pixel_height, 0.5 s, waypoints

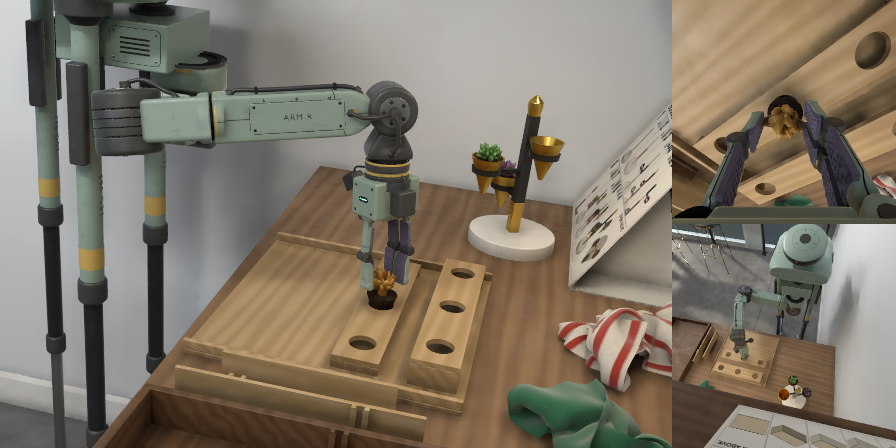R 117 541 1115, 6 99 -8, 78 0 62, 45. Base. Camera 619, 3 39 92, 100 -9 0

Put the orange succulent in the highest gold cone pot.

R421189204500505500497 B500500500
